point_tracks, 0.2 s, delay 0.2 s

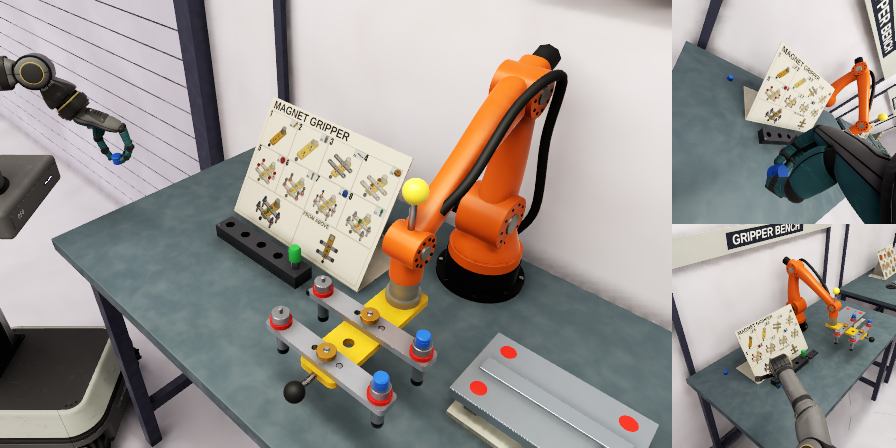R -466 -146 1132, -1 81 59, 100 0 1, 14, tips 13 26 104, 18 52 104, 3 53 105. Base. Camera 782, 1 -80 -60
0: (101.5, 101.5, 1.061)
1: (107.7, 154.5, 1.132)
2: (123.8, 154.6, 1.132)
3: (0.013, 0.026, 0.104)
4: (0.018, 0.052, 0.104)
5: (0.003, 0.053, 0.105)
base: (0.000, 0.000, 0.000)

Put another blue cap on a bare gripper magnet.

0: (72.3, 104.9, 0.990)
1: (84.3, 161.3, 1.061)
2: (94.3, 161.6, 1.060)
3: (0.014, 0.033, 0.102)
4: (0.017, 0.049, 0.104)
5: (0.003, 0.051, 0.104)
